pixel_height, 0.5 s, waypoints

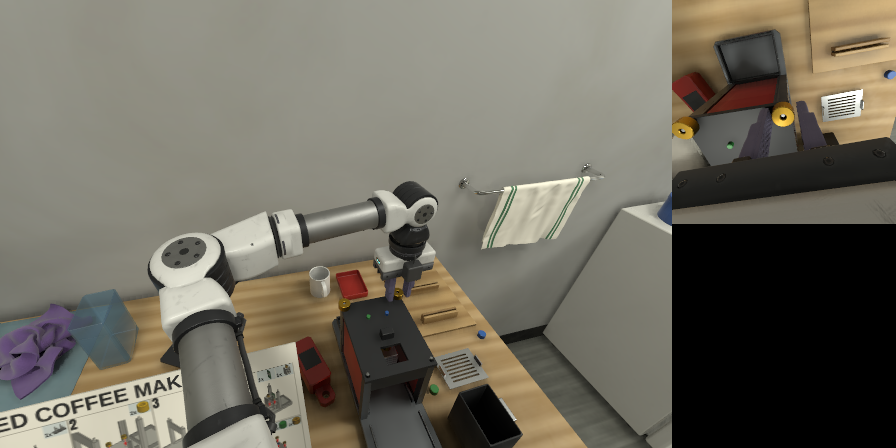R 135 492 451, 0 100 0, 96 0 30, 31. Base. Camera 679, 0 57 82, 100 0 0

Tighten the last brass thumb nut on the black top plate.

R397292188500368499500 B500500500
